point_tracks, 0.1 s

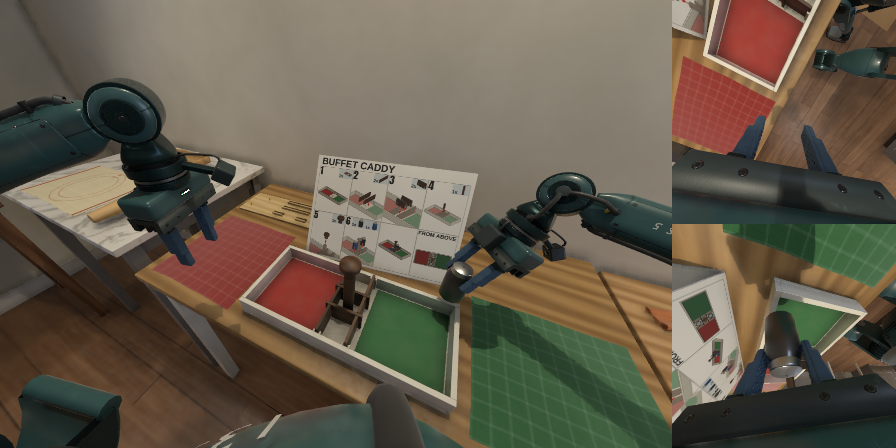R 249 103 449, -50 71 50, 8 61 -79, 47. L -235 37 383, 0 79 61, -20 60 -77, 51. Base. Camera 504, 0 -79 -61
0: (512.9, 233.4, 0.390)
1: (451.2, 261.9, 0.476)
2: (468.4, 288.4, 0.423)
10: (165.0, 180.9, 0.309)
11: (182.7, 259.5, 0.355)
12: (210.7, 231.4, 0.410)
base: (0.000, 0.000, 0.000)

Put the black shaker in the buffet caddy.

0: (481.4, 226.8, 0.403)
1: (427.4, 257.9, 0.484)
2: (441.6, 280.7, 0.436)
10: (164.7, 180.7, 0.309)
11: (182.5, 259.4, 0.355)
12: (210.6, 231.3, 0.410)
